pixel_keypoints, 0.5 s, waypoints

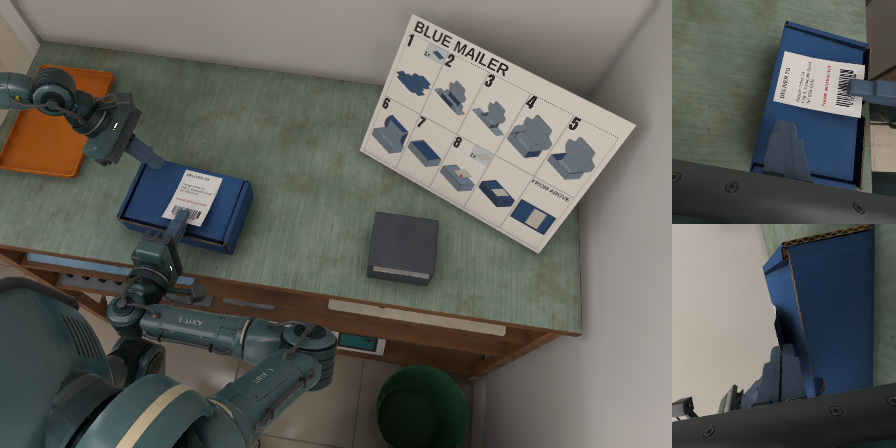R -285 -11 988, 24 -77 59, -6 59 80, 0. L -341 -118 1005, 55 46 70, -24 89 -39, 0. Base. Camera 984, 1 -40 -92

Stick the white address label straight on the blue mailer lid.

R319569500346484498348495502 L283357497 B500500500
